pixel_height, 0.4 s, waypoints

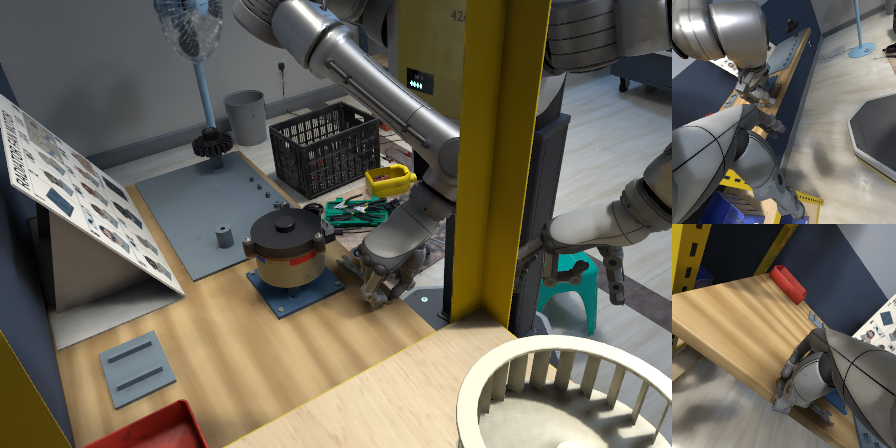R 31 552 603, -13 99 9, -86 -7 -51, 1, tips 18 38 122, 19 63 124, 7 48 70, -11 45 62. L 267 501 549, 0 100 1, 95 0 -31, 104, tips 9 10 133, 26 -112 134, 7 -112 135, -11 -43 71. Base. Camera 553, -5 56 82, 100 8 0

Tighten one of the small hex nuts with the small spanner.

R387297000500500500504t500498500i500502500m500500500r500500500 L566285052500500500499t500500501i500500500m500499500r500500500 B500500500
